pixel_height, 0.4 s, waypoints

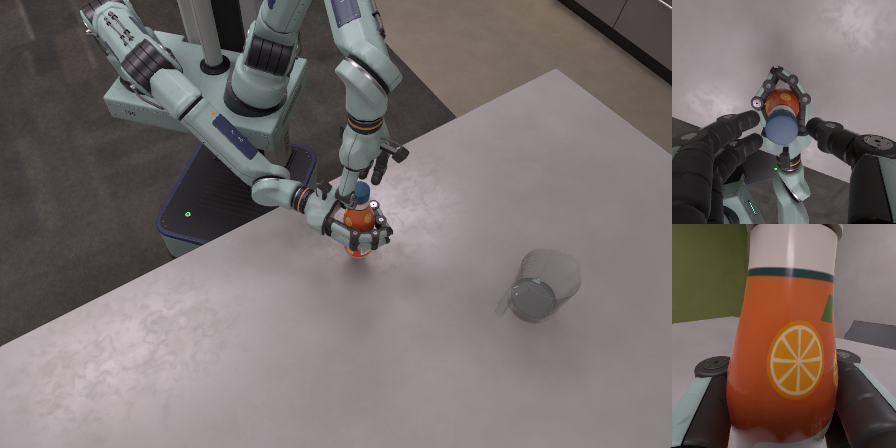R 101 944 610, 89 0 -47, -46 -1 -89, 0, tips 0 -10 174, 15 0 175, -15 1 176. L 50 816 635, 0 100 0, -49 0 -87, 53, tips 0 38 177, 15 -38 178, -15 -38 178. Camera 1085, 0 83 56, 100 0 0

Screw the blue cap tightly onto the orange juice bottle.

R381232142500500501500t500517492i500488495m500488495 L359186267500500500497t500497500i500502500m500500500
